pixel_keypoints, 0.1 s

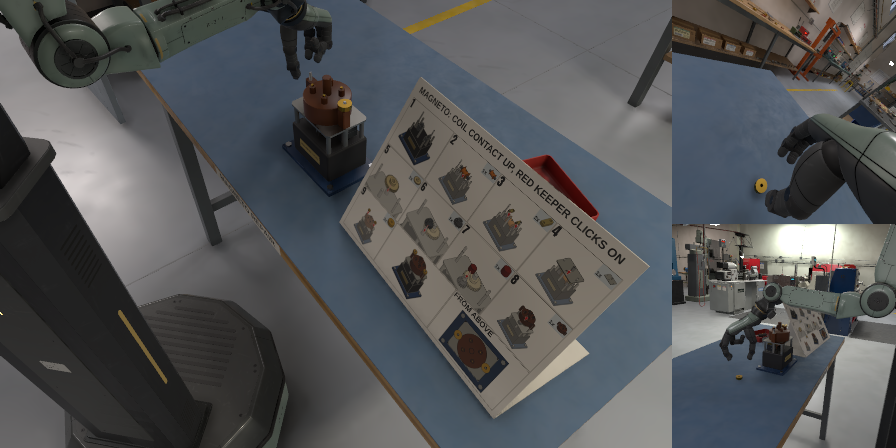R -68 -353 1120, 1 64 77, 46 -69 56, 54, tips 20 20 149, 31 92 150, 8 93 150, -13 48 80. Base. Camera 738, -2 -64 -77

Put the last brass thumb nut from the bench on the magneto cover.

R465199519462288518476261518t500499500i500499500m500500500r500501500 B500500500
